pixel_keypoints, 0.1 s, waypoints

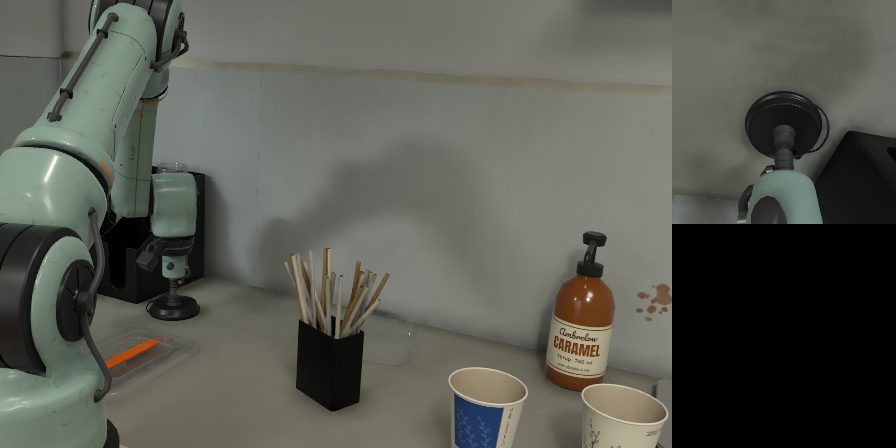R -294 144 1184, -5 97 23, -100 -6 0, 0. Camera 451, 5 -97 -24

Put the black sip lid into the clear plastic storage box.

R343492490349588491337587491
